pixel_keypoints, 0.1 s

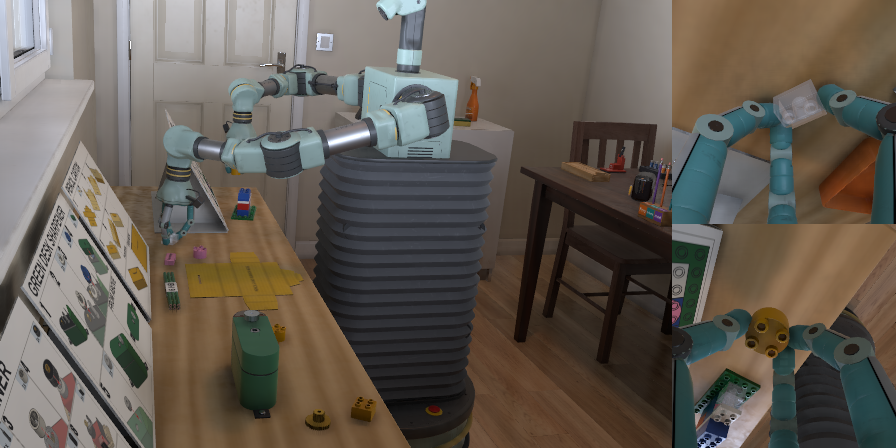R -301 -174 2270, -7 95 29, 98 1 20, 20, tips 0 -35 147, 8 5 147, -8 4 146. L -414 28 1820, -15 94 30, -21 26 -94, 20, tips 0 36 147, 7 -6 146, -6 -6 146. Base. Camera 598, 7 -95 -29

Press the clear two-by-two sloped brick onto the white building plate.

R406361500400417501409417499t500519494i491486492m507489493 L341445498335514502339510495t500482494i487510491m513512489 B500500500
